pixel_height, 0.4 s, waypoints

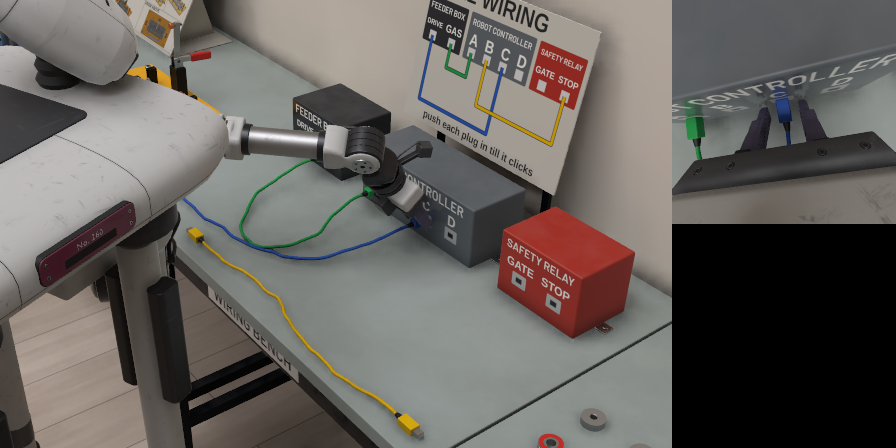R 152 991 1573, 46 82 35, 60 1 -80, 40. Base. Camera 1049, 0 54 84, 100 0 0

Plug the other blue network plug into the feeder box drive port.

R412211073500500500499
